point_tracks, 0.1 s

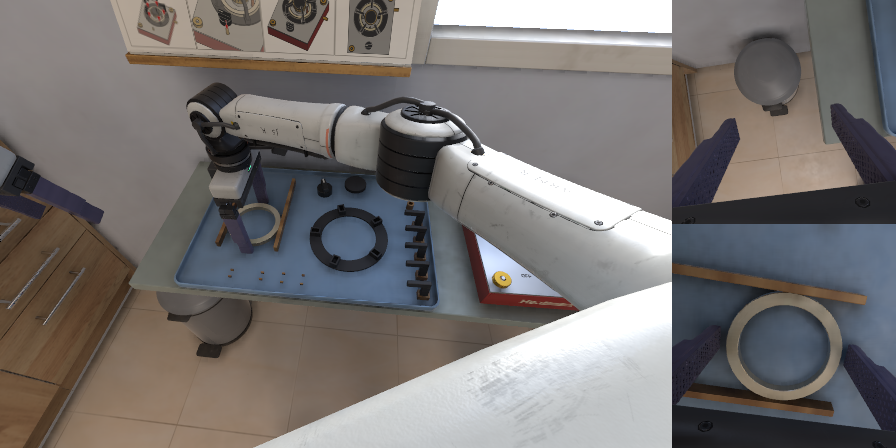R -174 -5 636, 0 62 79, -9 78 -61, 126. L -447 -19 487, 3 35 94, 99 8 -6, 93. Base. Head -20 52. Camera 515, 0 -62 -79
0: (239.6, 179.5, 0.542)
1: (262.0, 195.7, 0.681)
2: (244.6, 249.0, 0.591)
10: (-22.3, 175.0, 0.375)
11: (95.2, 214.0, 0.484)
12: (30.3, 208.7, 0.491)
base: (0.000, 0.000, 0.000)
head: (-0.350, 0.906)

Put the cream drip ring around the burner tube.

0: (239.7, 179.4, 0.541)
1: (261.8, 196.6, 0.679)
2: (245.1, 247.7, 0.593)
head: (-0.349, 0.904)
